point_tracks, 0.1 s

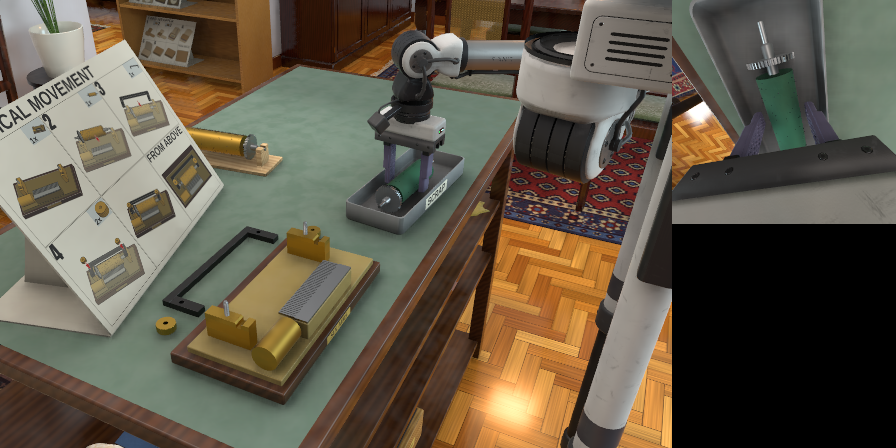R 125 -79 1113, 0 85 52, -85 -28 45, 56. Base. Camera 1391, 0 -85 -52
0: (409.9, 115.1, 1.051)
1: (424.9, 184.0, 1.096)
2: (386.6, 173.6, 1.130)
base: (0.000, 0.000, 0.000)

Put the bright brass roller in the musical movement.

0: (409.8, 115.2, 1.050)
1: (425.0, 184.0, 1.096)
2: (386.6, 173.7, 1.130)
